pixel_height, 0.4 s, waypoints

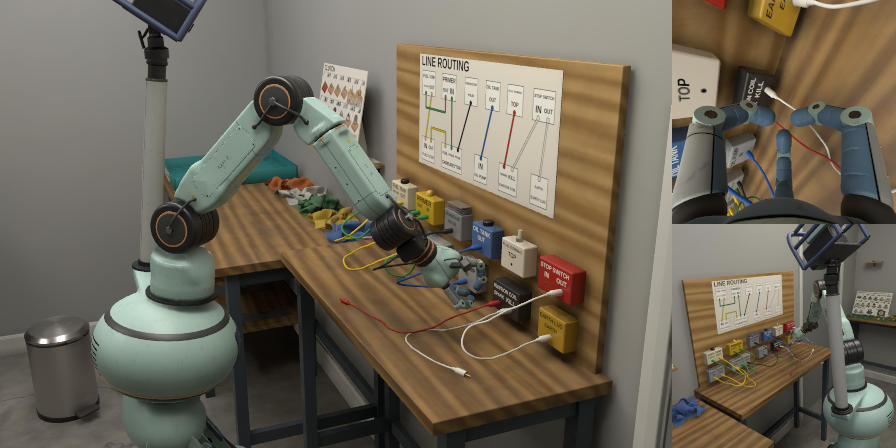R 283 611 1428, 70 69 18, -69 72 -8, 20, tips 0 -19 131, 15 8 131, -15 9 130. Base. Camera 714, -1 29 96, 100 2 0

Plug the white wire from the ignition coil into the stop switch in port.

R456307096498548521505t500499502i503502502m497502502
